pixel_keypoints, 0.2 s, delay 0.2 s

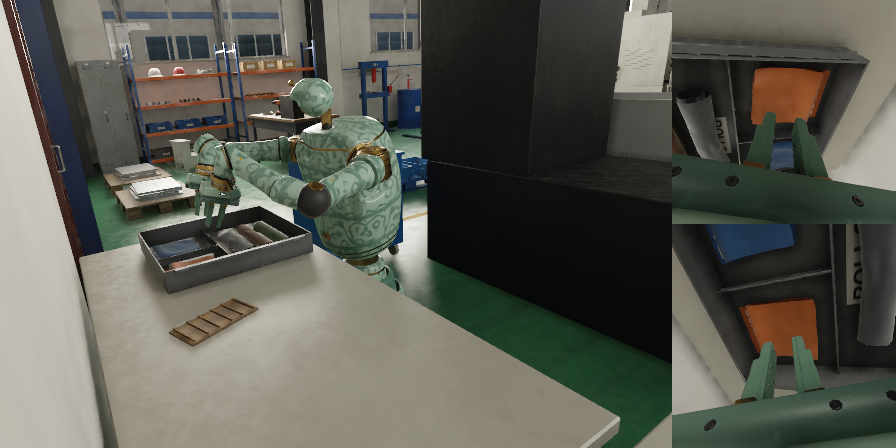R -439 -38 1445, -13 99 7, 83 7 56, 19. L -367 -3 1322, -30 88 37, -87 -10 -48, 19. Base. Camera 570, -7 -94 -32

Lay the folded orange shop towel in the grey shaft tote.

R372416511353467499382472520 L392432494367485483399490504 B500500500
